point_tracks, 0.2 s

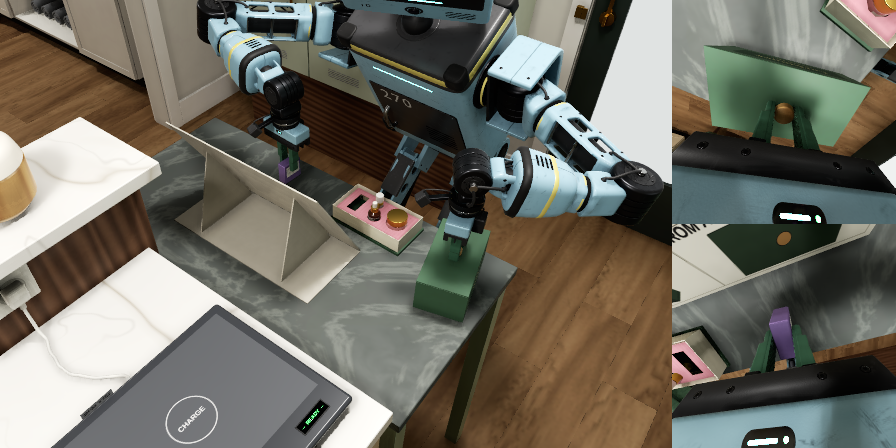R -118 -152 1506, 0 72 70, -74 -47 48, 23. L 251 54 1261, 0 71 70, 39 -65 66, 25. Base. Camera 1022, 0 -71 -70
0: (285.0, 121.8, 1.422)
1: (294.0, 165.5, 1.496)
2: (281.8, 158.3, 1.517)
10: (463.8, 206.8, 1.177)
11: (457.9, 241.8, 1.276)
12: (452.4, 256.2, 1.246)
base: (0.000, 0.000, 0.000)

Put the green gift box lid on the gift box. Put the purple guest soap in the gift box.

0: (292.1, 119.9, 1.405)
1: (298.9, 163.1, 1.482)
2: (290.3, 158.0, 1.496)
10: (463.8, 206.7, 1.177)
11: (457.1, 244.1, 1.271)
12: (453.4, 253.8, 1.251)
